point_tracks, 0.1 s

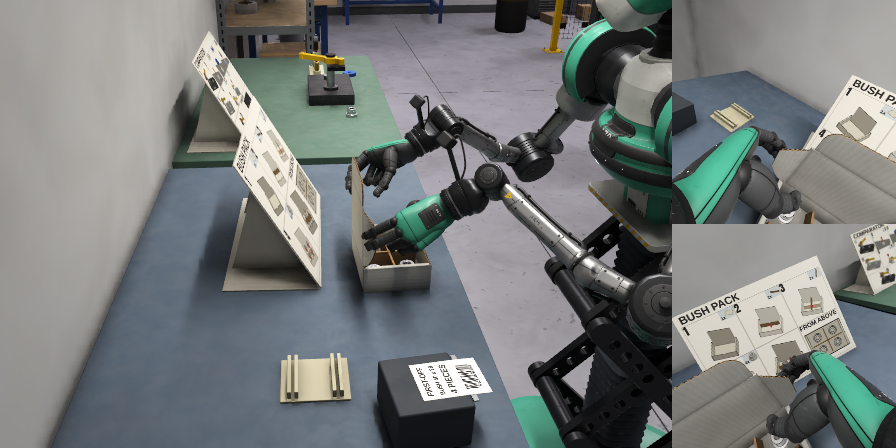R 60 -74 1384, -42 85 -32, -80 -18 57, 50, tips 15 14 124, 24 80 126, 6 79 125, -10 40 66, -22 40 59. L 82 13 1220, -55 27 79, 66 -44 61, 50, tips 15 -14 125, 24 -79 125, 6 -80 125, -10 -40 66, -21 -39 60. Base. Camera 717, -1 -89 -47
0: (386.4, 140.8, 1.422)
1: (377.7, 190.1, 1.364)
2: (349.9, 185.0, 1.404)
3: (0.015, 0.014, 0.124)
4: (0.024, 0.080, 0.126)
5: (0.006, 0.079, 0.125)
6: (-0.010, 0.040, 0.066)
7: (-0.022, 0.040, 0.059)
10: (422.9, 211.9, 1.126)
11: (391.5, 221.8, 1.242)
12: (367.8, 238.8, 1.199)
13: (0.015, -0.014, 0.125)
14: (0.024, -0.079, 0.125)
15: (0.006, -0.080, 0.125)
16: (-0.010, -0.040, 0.066)
17: (-0.021, -0.039, 0.060)
base: (0.000, 0.000, 0.000)

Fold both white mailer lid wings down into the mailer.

0: (387.0, 140.5, 1.423)
1: (378.3, 189.7, 1.365)
2: (350.4, 184.5, 1.404)
3: (0.015, 0.015, 0.125)
4: (0.024, 0.079, 0.126)
5: (0.007, 0.080, 0.125)
6: (-0.010, 0.039, 0.066)
10: (423.3, 211.7, 1.127)
11: (391.8, 221.7, 1.243)
12: (368.2, 238.6, 1.200)
13: (0.015, -0.015, 0.124)
14: (0.023, -0.079, 0.125)
15: (0.006, -0.079, 0.125)
16: (-0.010, -0.040, 0.065)
17: (-0.021, -0.039, 0.059)
